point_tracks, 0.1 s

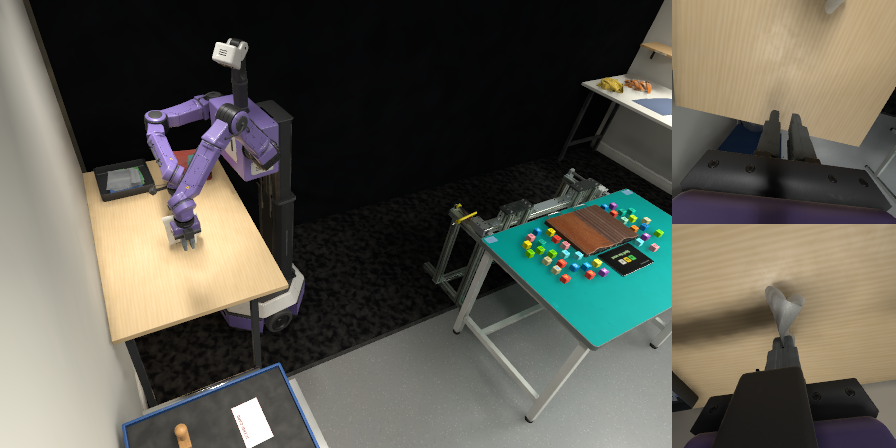R -649 -40 1876, -9 75 66, 42 62 -66, 3. L -547 79 1664, -13 70 70, 85 -29 45, 16. Base. Camera 2219, 8 -75 -65
0: (175.5, 190.5, 1.798)
1: (179.3, 211.7, 1.884)
2: (180.4, 215.1, 1.869)
10: (183.9, 221.6, 1.580)
11: (192.2, 242.9, 1.672)
12: (182.6, 245.9, 1.656)
base: (0.000, 0.000, 0.000)

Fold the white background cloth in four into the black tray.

0: (175.4, 189.2, 1.794)
1: (179.2, 210.7, 1.880)
2: (180.1, 213.6, 1.867)
